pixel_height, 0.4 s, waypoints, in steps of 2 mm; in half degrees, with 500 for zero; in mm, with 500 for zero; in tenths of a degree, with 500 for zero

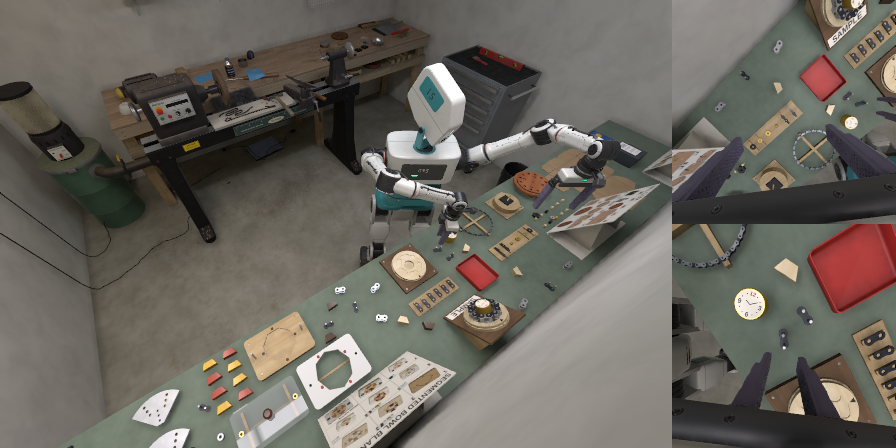R 487 1122 784, -1 100 0, -9 0 -100, 40. L 833 833 732, 0 100 0, -100 0 3, 128. Base. Camera 2095, -1 79 61, 100 1 0

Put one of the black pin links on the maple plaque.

R439241467500476500500 L554204631 B500500500
